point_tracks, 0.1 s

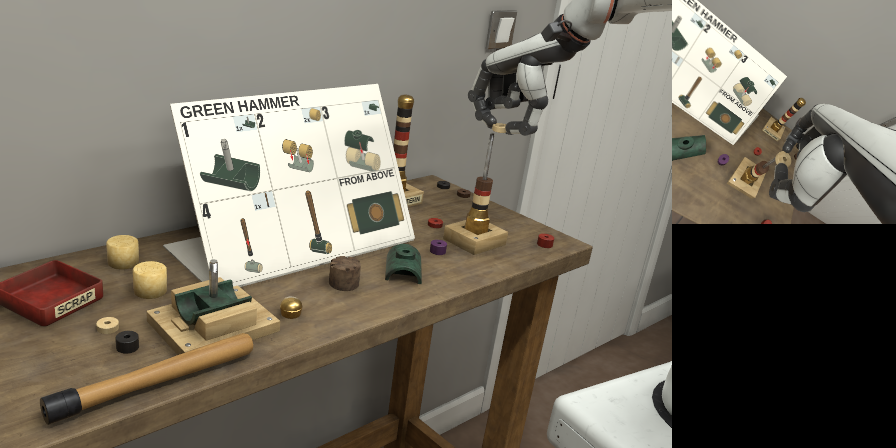R 290 -164 1254, -9 90 44, -63 -39 67, 11, tips 25 43 154, 25 87 157, 9 64 92, -14 60 82, -31 59 74. Base. Camera 561, 7 -91 -41
0: (513.0, 62.8, 1.202)
1: (506.3, 133.0, 1.243)
2: (492.4, 127.6, 1.265)
3: (0.025, 0.043, 0.154)
4: (0.025, 0.087, 0.157)
5: (0.009, 0.064, 0.092)
6: (-0.014, 0.060, 0.082)
7: (-0.031, 0.059, 0.074)
base: (0.000, 0.000, 0.000)

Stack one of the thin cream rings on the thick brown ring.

0: (506.7, 62.2, 1.214)
1: (497.5, 130.8, 1.260)
2: (488.2, 127.4, 1.272)
3: (0.025, 0.046, 0.153)
4: (0.026, 0.084, 0.155)
7: (-0.030, 0.058, 0.075)
